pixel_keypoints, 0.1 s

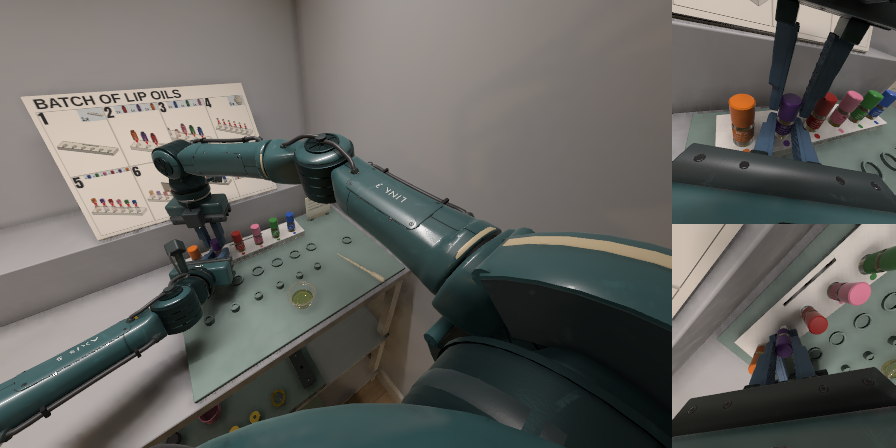R -299 43 552, 0 79 61, 99 -7 9, 22. L -298 75 572, -15 -33 93, 99 -10 12, 21. Base. Head -37 38. Camera 456, 0 -79 -61

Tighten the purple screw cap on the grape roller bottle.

R360463501372525503386524499 L365582501390541500377544501 B500500500 E501500
